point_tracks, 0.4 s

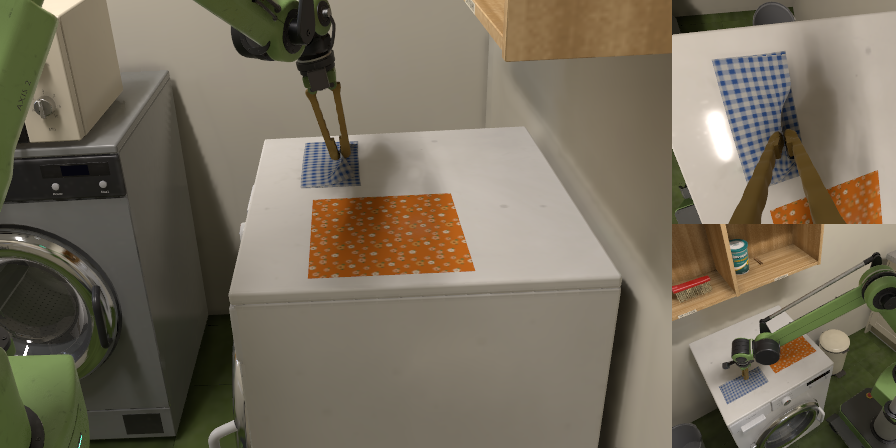R 7 -140 1402, 25 86 45, 97 -22 -11, 2. Camera 1414, -5 -88 -46
0: (322.3, 89.0, 1.348)
1: (333.0, 150.2, 1.403)
2: (344.1, 147.5, 1.401)

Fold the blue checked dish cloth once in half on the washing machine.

0: (322.3, 89.0, 1.348)
1: (333.3, 150.0, 1.403)
2: (343.6, 147.6, 1.401)
